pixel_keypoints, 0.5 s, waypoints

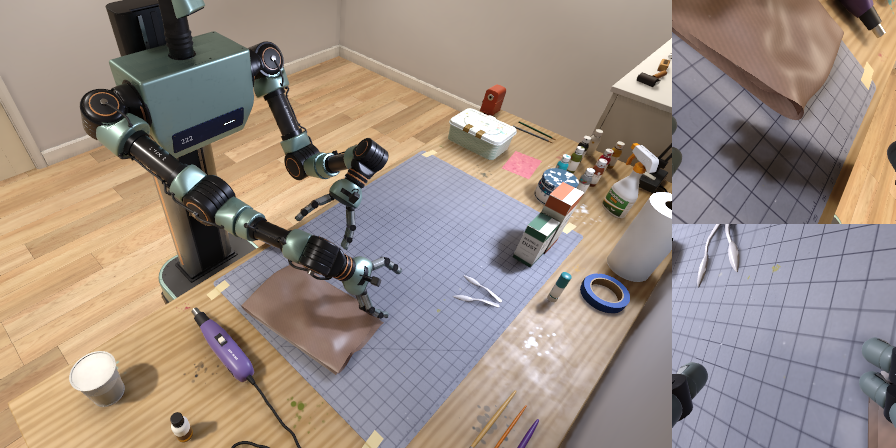R 130 167 1080, 71 42 56, -38 90 -20, 95, tips 0 -57 146, 12 56 146, -12 56 147. L -33 16 1164, -53 84 7, -82 -50 -27, 126, tips 0 74 145, 12 -73 146, -12 -73 147. Camera 916, 4 -72 -70

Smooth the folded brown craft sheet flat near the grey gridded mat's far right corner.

R518573500560564501542633500t500500500i500500500m500501500 L512458494463489511508536472t500500500i500500500m500500500
